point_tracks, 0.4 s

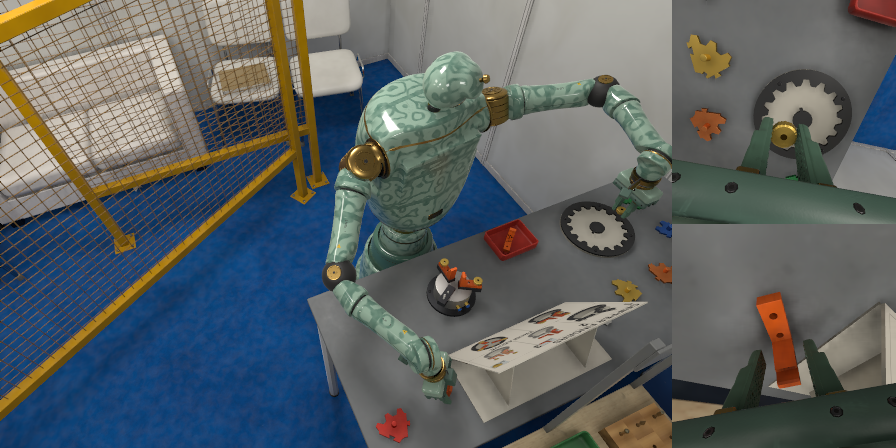R 300 445 1179, 45 65 62, 31 -76 57, 42. L 842 -41 1302, 5 61 79, -39 -72 58, 25. Base. Camera 2093, -5 -62 -79
0: (433.2, 369.9, 1.105)
1: (445.2, 401.2, 1.162)
2: (449.1, 378.7, 1.197)
10: (640.7, 181.1, 1.207)
11: (614.9, 203.8, 1.315)
12: (626.4, 214.4, 1.289)
base: (0.000, 0.000, 0.000)

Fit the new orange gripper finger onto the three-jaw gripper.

0: (433.2, 369.5, 1.106)
1: (446.2, 395.3, 1.170)
2: (448.2, 383.8, 1.188)
10: (640.7, 181.0, 1.207)
11: (616.3, 205.1, 1.312)
12: (624.9, 212.9, 1.292)
